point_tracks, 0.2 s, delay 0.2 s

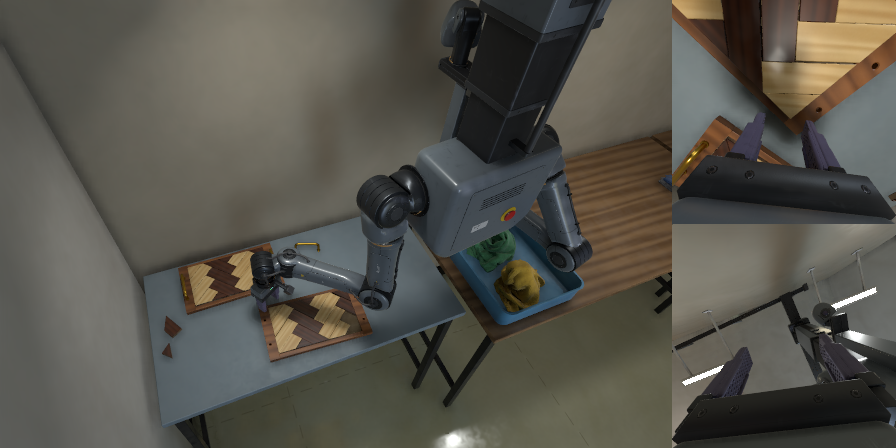R 451 -293 1295, -16 -71 -68, -84 47 -29, 94. L -228 262 1427, -3 66 75, -59 60 -55, 52. Camera 1305, 4 -66 -75
0: (478.7, 159.6, 1.377)
1: (494.9, 120.5, 1.312)
2: (467.6, 135.4, 1.279)
10: (264.5, 280.5, 1.337)
11: (260.5, 307.7, 1.407)
12: (274.8, 292.9, 1.447)

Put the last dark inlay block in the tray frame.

0: (478.6, 159.7, 1.377)
1: (494.9, 120.6, 1.312)
2: (467.6, 135.4, 1.279)
10: (257.8, 283.9, 1.328)
11: (254.1, 311.0, 1.398)
12: (268.7, 296.1, 1.438)
